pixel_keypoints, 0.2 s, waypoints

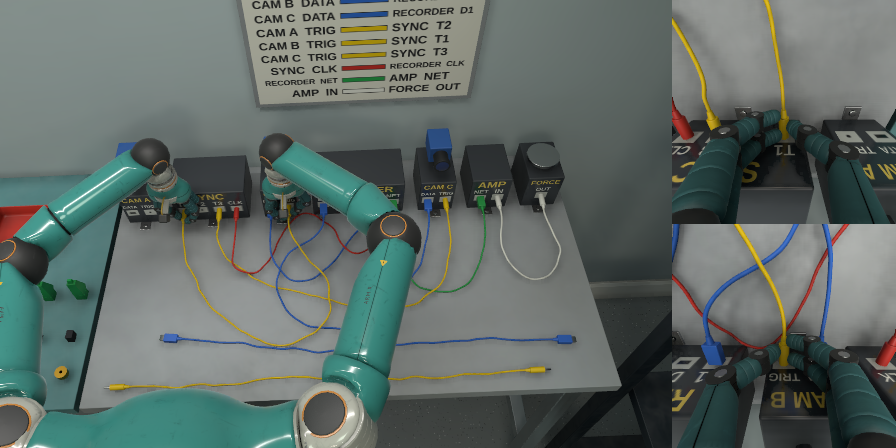R -108 -29 1356, 2 47 88, -99 10 -3, 5, tips 0 -12 145, 12 10 146, -12 11 146. L -348 -21 1355, 3 46 89, -100 -1 4, 5, tips 0 11 146, 12 -12 147, -12 -9 145. Base. Camera 1913, -3 -58 -81

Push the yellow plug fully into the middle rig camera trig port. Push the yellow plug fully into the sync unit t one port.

R447436496460476497443479497t500492501i500509501m500508500 L332445496339486496353486496t500503500i500496500m500496500
